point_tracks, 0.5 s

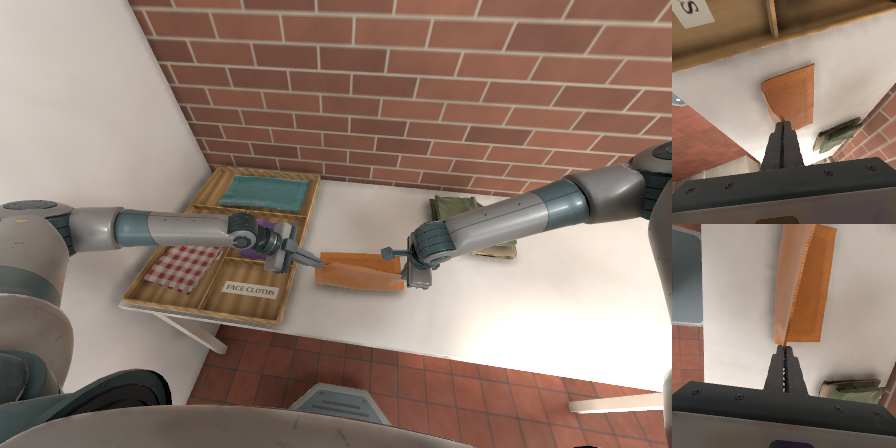R 207 150 717, 4 44 90, 13 -89 43, 3. L -54 121 744, 66 41 63, 14 -89 43, 3. Base. Head 8 50. Camera 1579, 0 -64 -77
0: (415.4, 261.8, 0.609)
1: (404.8, 277.6, 0.712)
2: (404.9, 269.9, 0.722)
10: (286.6, 249.4, 0.668)
11: (318.0, 259.0, 0.749)
12: (316.8, 266.2, 0.739)
base: (0.000, 0.000, 0.000)
head: (0.138, 0.872)

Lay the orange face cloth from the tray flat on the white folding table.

0: (411.8, 295.4, 0.609)
1: (401.7, 303.8, 0.716)
2: (402.0, 295.2, 0.725)
10: (284.7, 279.9, 0.666)
11: (316.2, 284.6, 0.749)
12: (315.2, 291.2, 0.742)
